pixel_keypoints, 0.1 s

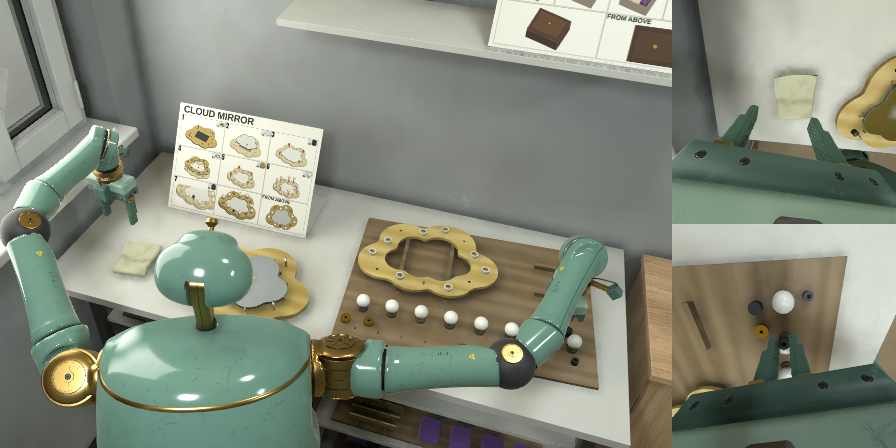R 497 225 1426, -2 76 65, -6 64 -76, 15. L -539 -23 1589, -2 76 65, 92 27 -30, 70. Base. Camera 1163, 2 -76 -65

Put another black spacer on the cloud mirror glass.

R715580503702631499703641507 L275427500 B500500500
